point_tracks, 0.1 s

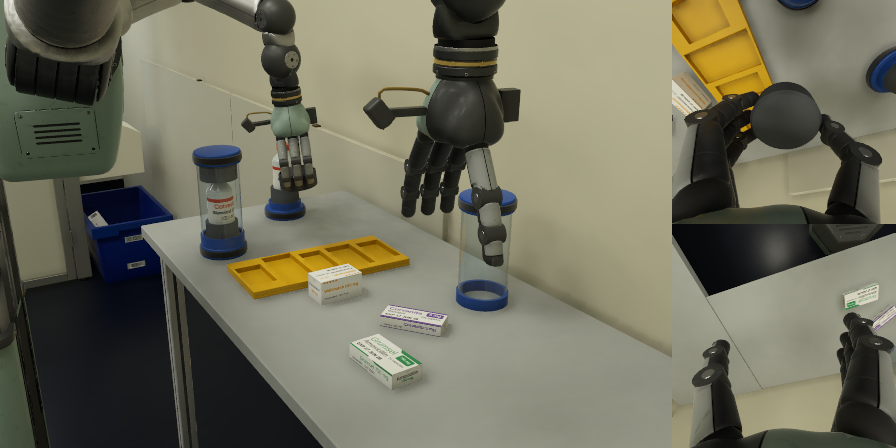R 122 -2 733, 1 94 34, -29 -32 90, 126, tips 0 -75 145, 23 74 147, 0 74 147, -23 74 147. L -78 -102 1485, 12 92 36, -8 -36 93, 71, tips 0 47 145, 23 -36 147, 0 -42 147, -23 -35 146. Base. Camera 574, -1 -94 -34
0: (462.1, 102.8, 0.693)
1: (491.4, 246.9, 0.667)
2: (427.2, 200.1, 0.799)
3: (0.000, -0.075, 0.145)
4: (0.023, 0.074, 0.147)
5: (0.000, 0.074, 0.147)
6: (-0.023, 0.074, 0.147)
10: (288.5, 115.5, 1.441)
11: (296.2, 166.7, 1.527)
12: (297.6, 179.7, 1.443)
13: (0.000, 0.047, 0.145)
14: (0.023, -0.036, 0.147)
15: (0.000, -0.042, 0.147)
16: (-0.023, -0.035, 0.146)
base: (0.000, 0.000, 0.000)

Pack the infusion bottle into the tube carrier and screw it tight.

0: (462.0, 102.8, 0.693)
1: (491.5, 246.8, 0.667)
2: (427.3, 200.3, 0.799)
10: (284.0, 104.7, 1.484)
11: (290.4, 155.7, 1.565)
12: (294.8, 165.7, 1.494)
13: (0.000, 0.025, 0.142)
14: (0.023, -0.024, 0.145)
15: (0.000, -0.027, 0.145)
16: (-0.023, -0.025, 0.144)
